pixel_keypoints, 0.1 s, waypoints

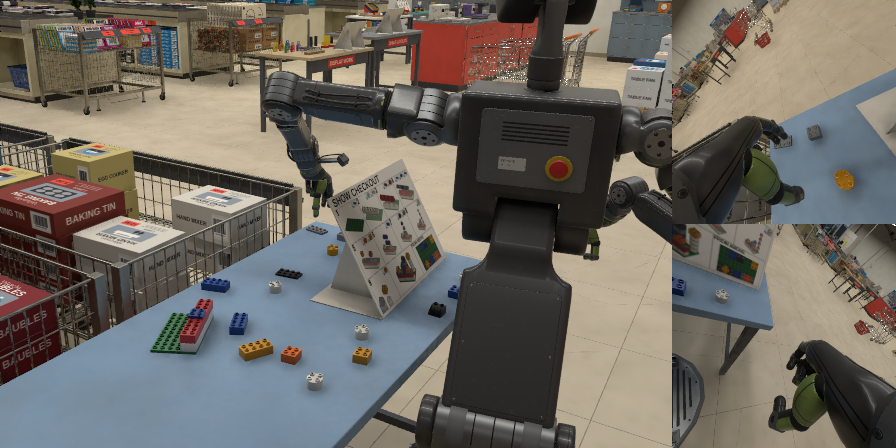R 594 80 1677, -2 94 35, -43 -32 84, 26, tips 16 18 106, 16 76 108, 6 43 74, -10 40 67, -21 39 60. L -41 -46 1923, -2 94 35, -30 32 -90, 74, tips 15 -2 124, 24 -91 126, 6 -91 125, -10 -40 66, -21 -39 59. Base. Camera 748, 2 -94 -35

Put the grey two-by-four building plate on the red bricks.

R746479500746553498731541502t501499500i500500500m500500500r500500500l499501499 L485415510482483512487469509t500500500i500500500m500500500l501500500 B500500500
